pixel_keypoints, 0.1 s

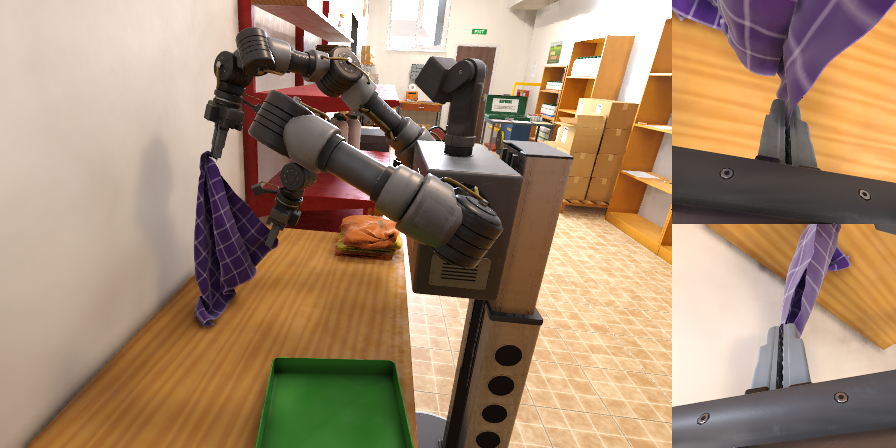R -308 -184 1030, -29 92 27, 65 40 -65, 2. L -179 47 1098, -41 81 41, 14 -39 91, 2. Base. Camera 1414, 4 -93 -36

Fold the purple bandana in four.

R390322509380389508382392512 L455456487444509494441517487 B500500500
